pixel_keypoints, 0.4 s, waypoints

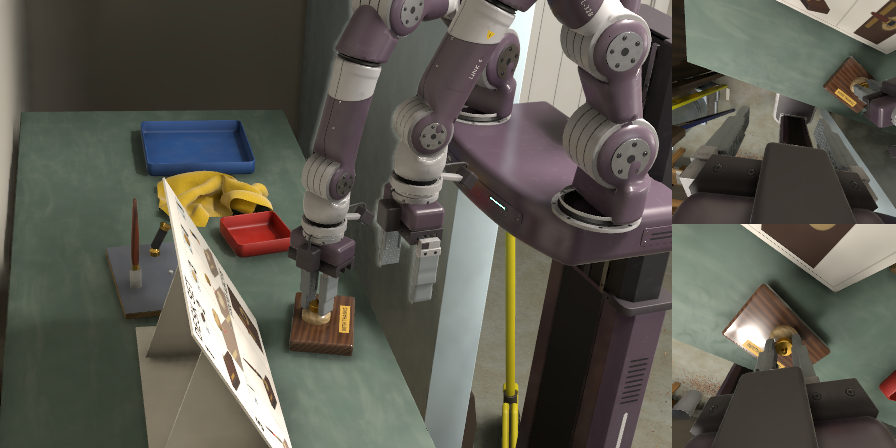R -30 125 1792, -8 88 46, -80 -33 49, 24. L 96 69 1563, -8 88 47, -37 -46 81, 94. Base. Camera 1847, 8 -88 -46

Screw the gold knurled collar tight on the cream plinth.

R487516501481619502482610500 L577457500551543500585602500 B500500500
